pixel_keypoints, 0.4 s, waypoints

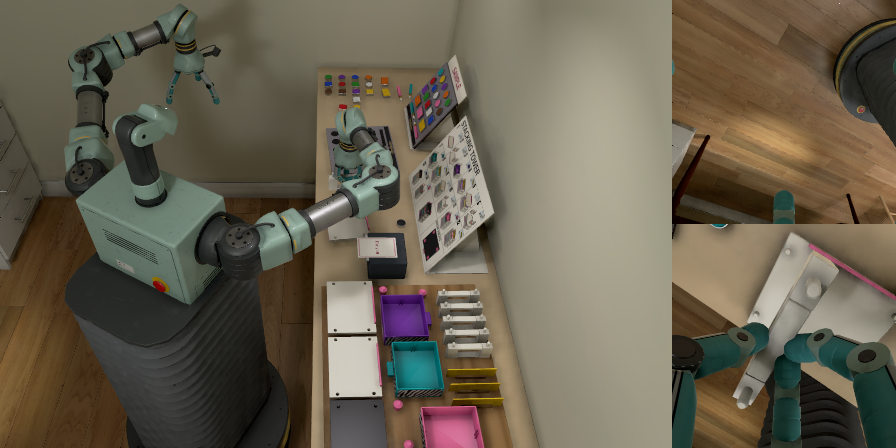R 35 -142 1805, -3 56 83, 10 83 -55, 7, tips 0 -19 146, 6 5 143, -5 6 143. L -439 -409 1828, -2 68 74, 88 36 -31, 142, tips 0 82 147, 71 -41 147, -71 -41 147. Base. Camera 1391, 2 -67 -74

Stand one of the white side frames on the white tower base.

R507401532506429532507446528t500533477i483479483m519476478 L353252500 B500500500
